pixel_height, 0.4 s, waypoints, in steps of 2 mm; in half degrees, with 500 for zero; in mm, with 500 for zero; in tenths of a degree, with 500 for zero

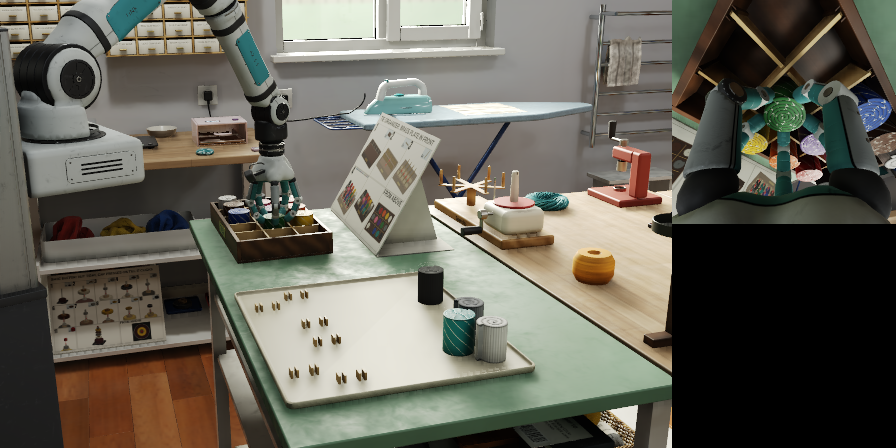R -153 523 1845, 0 100 0, -16 0 99, 47, tips 0 -31 146, 29 -10 147, 18 26 146, -19 26 146, -30 -10 146. Base. Camera 1396, 0 28 96, 100 1 0

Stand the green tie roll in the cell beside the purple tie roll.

R273215436500500500509t500495500i504499500m503504500r498503500l495498500 B500500500
